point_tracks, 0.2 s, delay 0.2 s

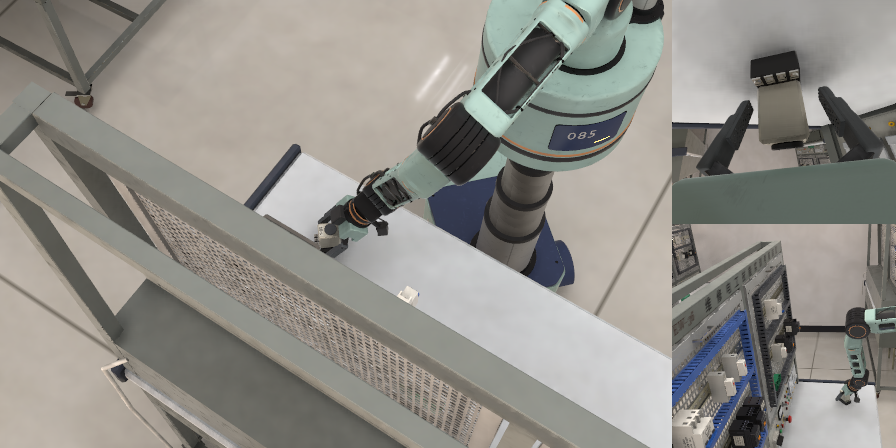R -24 34 1966, -56 43 71, 9 88 -47, 80. Camera 1782, -3 -47 -88
0: (354.7, 214.5, 1.881)
1: (322.2, 218.5, 1.990)
2: (326.0, 258.0, 1.943)

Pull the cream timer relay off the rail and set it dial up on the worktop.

0: (362.5, 202.9, 1.839)
1: (328.9, 207.7, 1.948)
2: (332.9, 247.8, 1.901)
